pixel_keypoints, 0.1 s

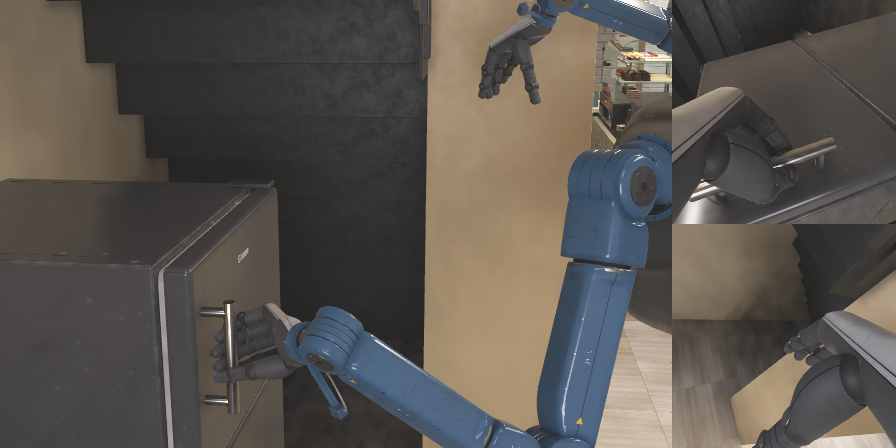R 417 -313 2204, 1 97 25, -58 -20 79, 136, tips 21 -15 175, 30 148 177, 6 149 178, -18 150 173, -40 147 146. L -190 259 1594, -88 37 28, -20 25 -95, 0, tips 21 -56 175, 29 -82 178, 6 -69 176, -18 -72 173, -39 -76 155. Camera 1945, -1 -97 -25

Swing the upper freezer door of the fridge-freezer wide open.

R673230500695309500648301500t500500500 L458686500397723501400716501t503478492i499516495m500503498r500500500l500501500
